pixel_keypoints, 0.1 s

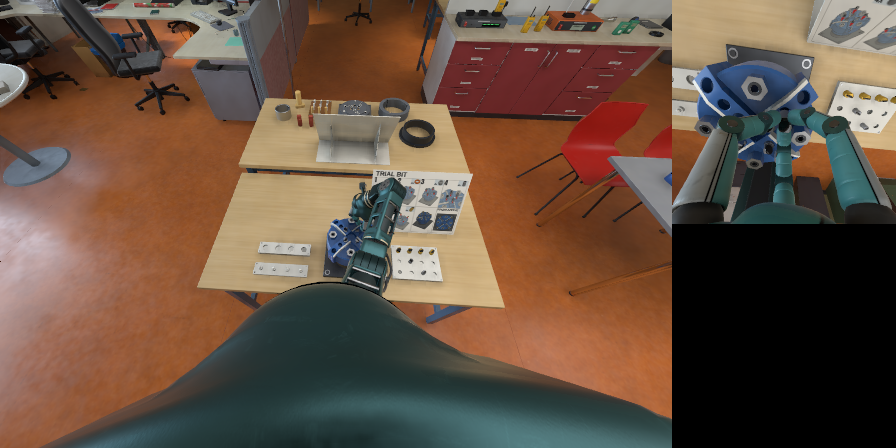R 103 0 873, 0 53 85, 90 37 -23, 11, tips 0 -13 152, 12 7 152, -12 7 152. Camera 960, 0 -53 -85

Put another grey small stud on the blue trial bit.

R528471501524497500528500503t500509496i489490493m512493493
